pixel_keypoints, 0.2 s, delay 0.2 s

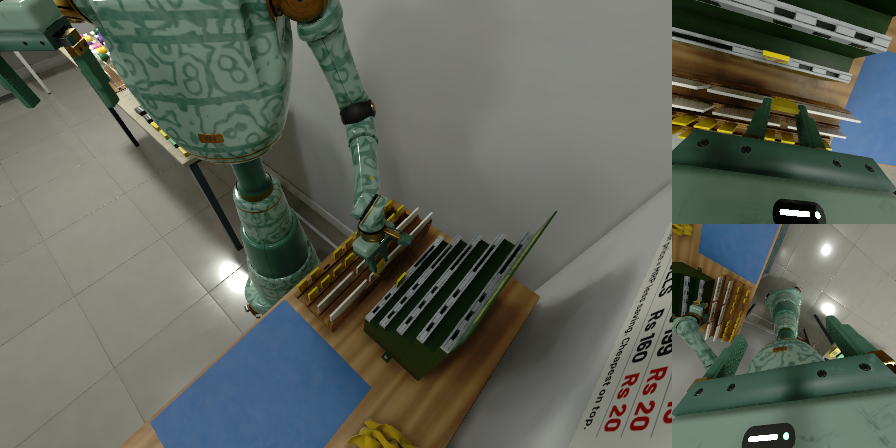R -381 -181 439, 3 57 82, -100 -1 4, 110. L 116 105 843, 20 69 70, -69 60 -39, 35. Base. Camera 959, -3 -57 -82

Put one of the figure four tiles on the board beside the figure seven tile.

R154162500 L547548463549594474553586459 B500500500
